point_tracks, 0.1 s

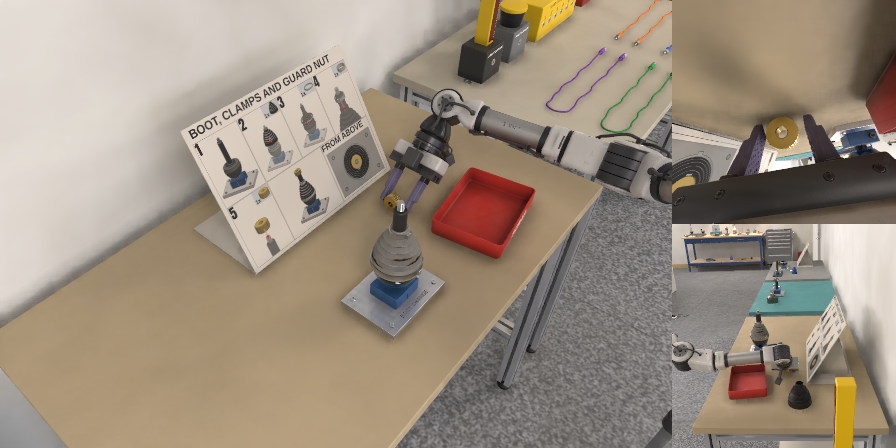R 128 -48 1221, -48 87 12, 72 47 -50, 48. Base. Camera 1674, -2 -72 -69
0: (423.4, 150.4, 1.207)
1: (383.0, 193.2, 1.239)
2: (407.9, 207.7, 1.204)
base: (0.000, 0.000, 0.000)

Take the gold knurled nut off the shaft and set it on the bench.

hold
